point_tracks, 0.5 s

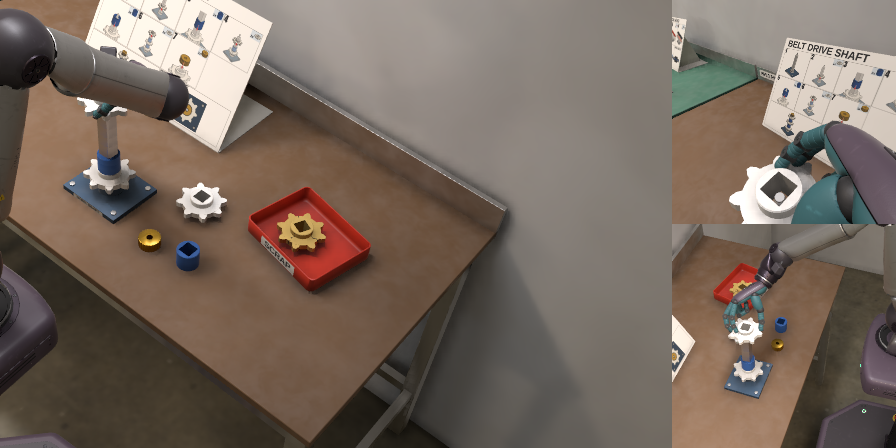R -415 -231 1601, -74 32 59, 18 -75 63, 64, tips 14 5 125, 23 77 125, 5 91 125, -10 43 55, -22 42 51. Camera 1320, 15 -67 -73
0: (146.2, 67.2, 1.530)
1: (97.7, 111.3, 1.575)
2: (113.7, 80.5, 1.628)
3: (0.014, 0.005, 0.125)
4: (0.023, 0.077, 0.125)
5: (0.005, 0.091, 0.125)
6: (-0.010, 0.043, 0.055)
7: (-0.022, 0.042, 0.051)

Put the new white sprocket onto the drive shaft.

0: (145.6, 71.7, 1.537)
1: (98.0, 111.4, 1.586)
2: (112.1, 86.1, 1.630)
3: (0.014, 0.024, 0.124)
4: (0.022, 0.075, 0.125)
5: (0.005, 0.073, 0.123)
7: (-0.021, 0.041, 0.051)
